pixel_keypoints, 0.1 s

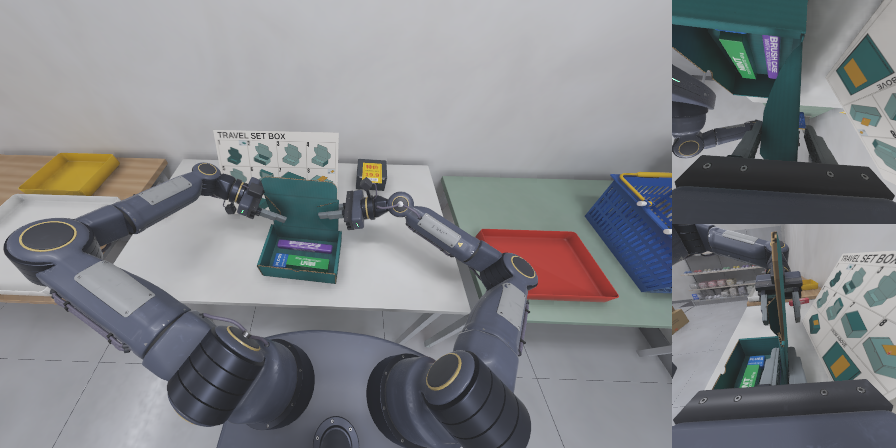R -37 -34 703, -96 8 28, 10 -80 59, 10. L -155 -43 707, 88 35 33, 10 -80 59, 59. Base. Camera 710, 0 -59 -80

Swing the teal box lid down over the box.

R526476499486486503487478496 L407454500450464497445491504
